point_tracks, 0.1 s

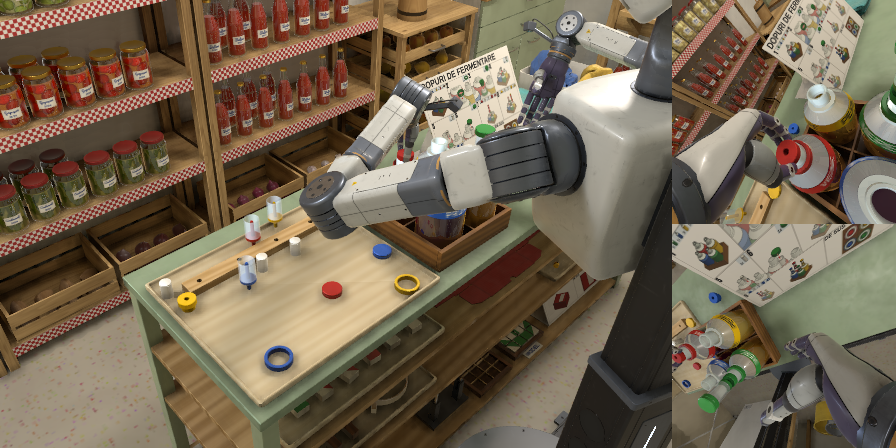R 489 -299 1539, -48 76 -44, -2 50 87, 96, tips 15 -12 123, 21 106 124, 4 106 125, -13 107 122, -28 104 102. L 168 -172 1467, 1 79 61, 3 61 -79, 31, tips 14 -22 124, 24 -67 125, 6 -68 125, -10 -43 56, -22 -42 51. Base. Camera 963, 0 -80 -61
0: (543.8, 73.8, 1.592)
1: (535.1, 88.9, 1.488)
2: (521.7, 119.4, 1.589)
3: (0.015, -0.012, 0.123)
4: (0.021, 0.106, 0.124)
5: (0.004, 0.106, 0.125)
6: (-0.013, 0.107, 0.122)
7: (-0.028, 0.104, 0.102)
10: (407.8, 106.6, 1.394)
11: (405.9, 157.3, 1.447)
12: (403.3, 146.4, 1.488)
13: (0.014, -0.022, 0.124)
14: (0.024, -0.067, 0.125)
15: (0.006, -0.068, 0.125)
16: (-0.010, -0.043, 0.056)
17: (-0.022, -0.042, 0.051)
base: (0.000, 0.000, 0.000)

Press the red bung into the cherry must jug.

0: (543.0, 73.9, 1.594)
1: (534.2, 88.9, 1.491)
2: (521.0, 119.4, 1.591)
10: (407.0, 109.1, 1.399)
11: (404.9, 158.1, 1.457)
12: (403.1, 150.5, 1.486)
13: (0.020, -0.063, 0.108)
14: (0.021, -0.047, 0.118)
15: (0.005, -0.048, 0.117)
17: (-0.021, -0.041, 0.051)
